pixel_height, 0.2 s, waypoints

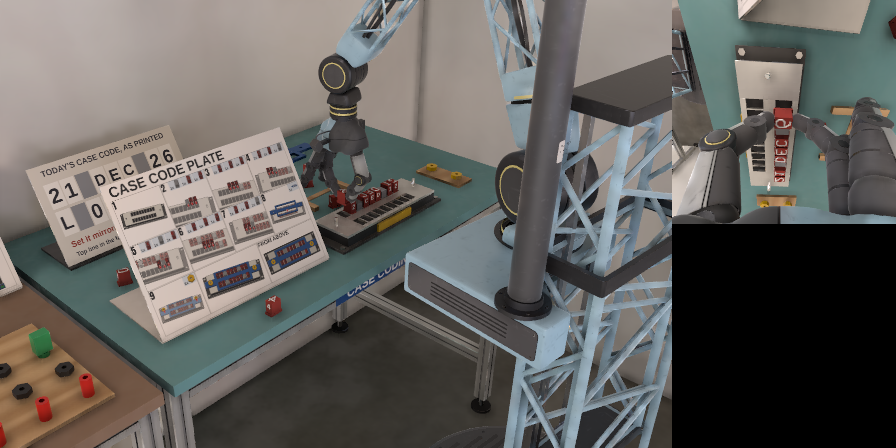R 14 731 1510, 0 100 0, -73 0 68, 19, tips 0 -23 176, 30 102 174, 0 19 178, -30 94 176. Base. Camera 830, 0 48 88, 100 0 0

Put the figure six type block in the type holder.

R342196080500500500485t500508497i500506496m500487495r500500500 B500500500
